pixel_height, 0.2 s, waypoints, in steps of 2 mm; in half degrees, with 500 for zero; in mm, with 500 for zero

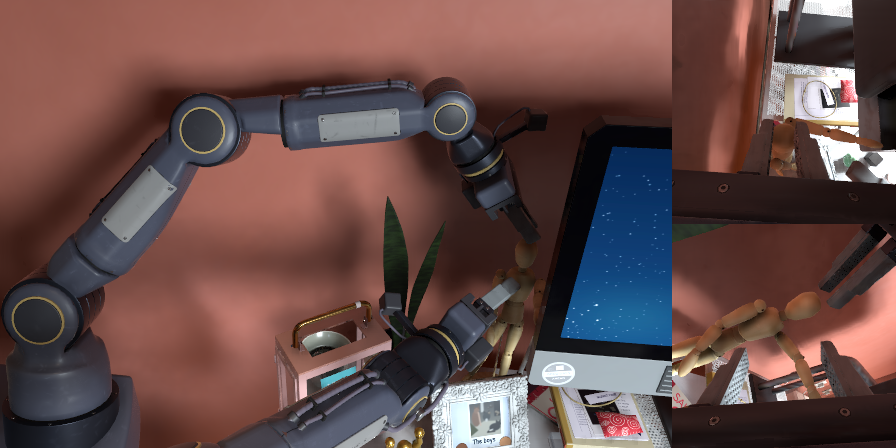R 227 586 669, 72 0 69, 23 -94 -24, 67. L 276 510 741, 60 80 -7, -12 0 -99, 19. Camera 1597, 0 56 83, 100 0 0

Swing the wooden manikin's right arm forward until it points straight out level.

R490304502508503516500 L528227544500504502537
